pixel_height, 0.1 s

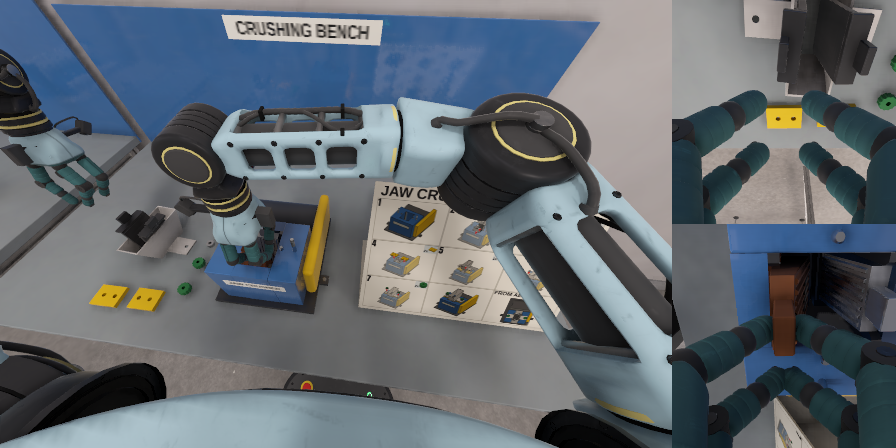R -144 363 211, 1 100 0, 13 0 99, 5, tips 19 -11 130, 19 11 131, -19 5 130, -19 -4 130. L -529 343 339, -2 98 -18, 99 0 -14, 19, tips 19 18 131, 19 -18 131, -19 -17 131, -19 18 131. Camera 546, 0 80 60, 100 0 0

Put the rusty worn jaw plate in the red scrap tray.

R254246200500500501495t500527483i500460468m500463470r500537469 L086194203500500500499t500501500i500500500m500500500r500500500
